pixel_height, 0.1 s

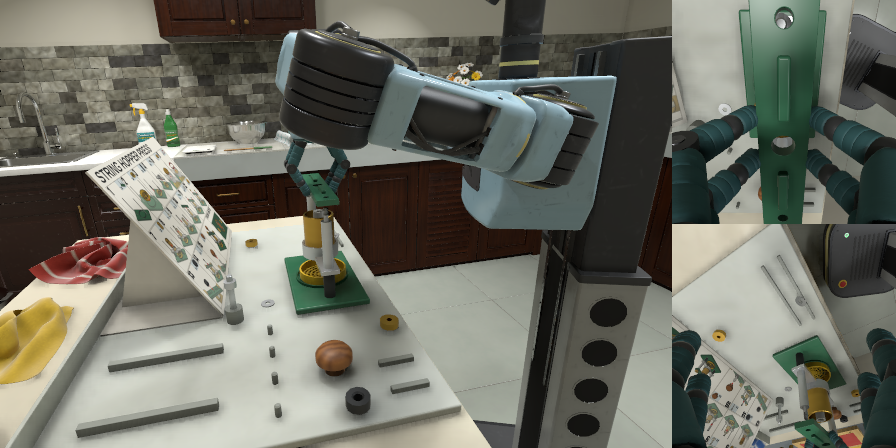R -29 127 976, -8 97 -25, 95 0 -31, 112, tips 18 -66 131, 19 66 131, -19 66 131, -19 -66 131. L -41 170 685, 0 100 0, 98 0 21, 30, tips 18 23 131, 19 -23 131, -19 -23 131, -19 23 131. Base. Camera 377, -1 34 94, 100 4 0

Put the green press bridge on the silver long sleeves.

R325138250t500500500i500500500m500500500r500500500 L316184206500500500485t500485495i500525489m500525490r500477491 B500500500
